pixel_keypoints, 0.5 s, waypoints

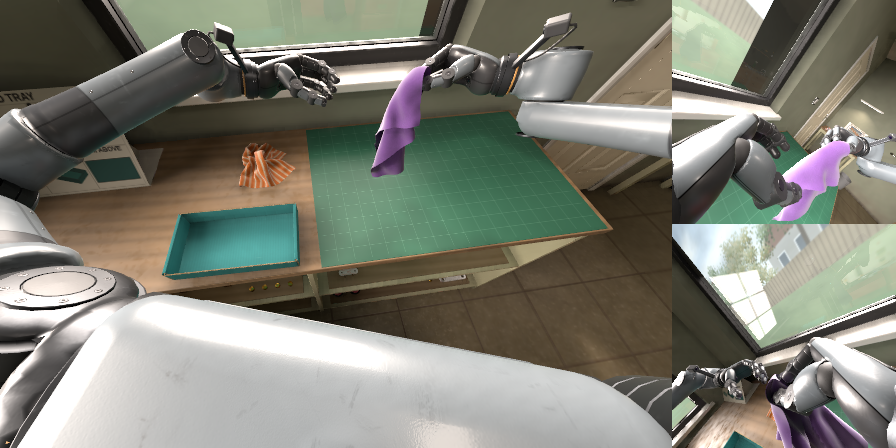R 158 -276 436, -92 36 14, -27 -85 45, 0, tips 16 38 124, 24 49 125, 6 49 126, -13 48 121. L -21 -276 464, 89 45 10, -36 81 -46, 47, tips 16 -15 124, 26 -79 125, 6 -78 125, -15 -78 121. Base. Head 10 60. Camera 1415, 0 -50 -87

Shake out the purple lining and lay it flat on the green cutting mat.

R652229441587281460583272461t502517494i499491496m500494497r499501500 L432278542478330530490302538t500500499i500500500m500500499r500500500 B500500500 E499500
